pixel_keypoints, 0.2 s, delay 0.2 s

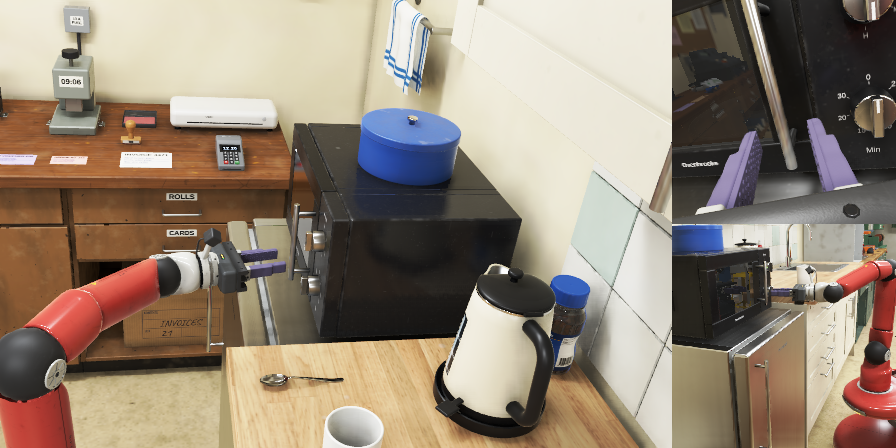R -119 72 1402, 91 -11 39, 39 47 -79, 39. Camera 1698, 10 -87 -47

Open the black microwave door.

R397564512450541511461564512
